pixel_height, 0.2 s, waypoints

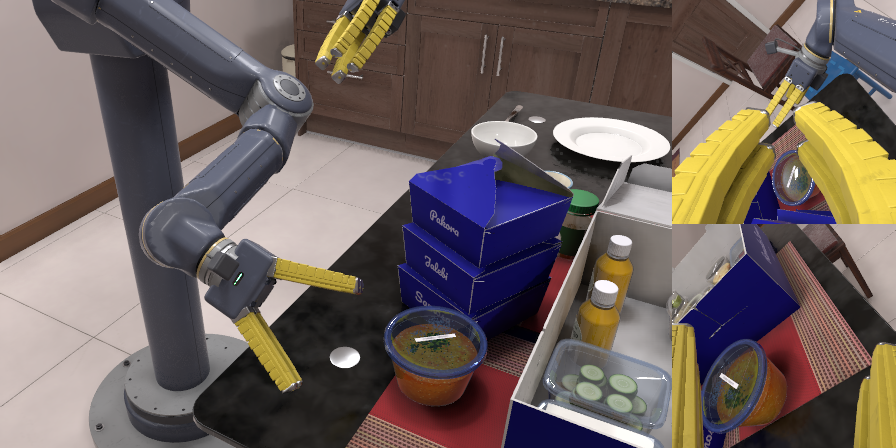R -10 514 582, 82 34 -46, -55 69 -47, 110. L 2 267 860, -41 46 -79, -53 58 62, 17. Camera 660, 0 52 86, 100 0 0

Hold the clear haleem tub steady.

R339342127481476501501 L347098354485492488498
